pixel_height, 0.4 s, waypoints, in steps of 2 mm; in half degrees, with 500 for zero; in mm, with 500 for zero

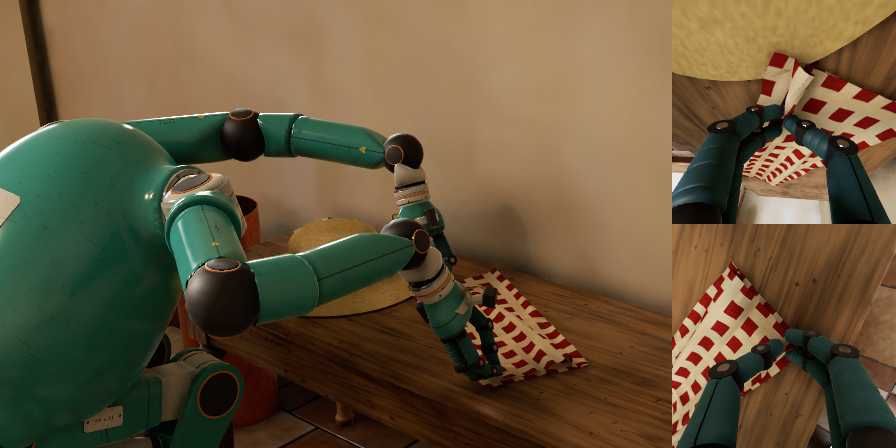R 164 754 1451, 49 87 9, -38 31 -87, 1, tips 0 -9 145, 12 9 146, -12 9 146. L 110 758 1752, 17 92 -34, 83 5 56, 1, tips 0 8 145, 12 -11 146, -12 -9 146. Camera 1243, -3 34 94, 100 8 0

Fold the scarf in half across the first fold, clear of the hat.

R489361246500500500522t500488500i500510501m500511500 L435287243500500500522t500513501i500492500m500491500
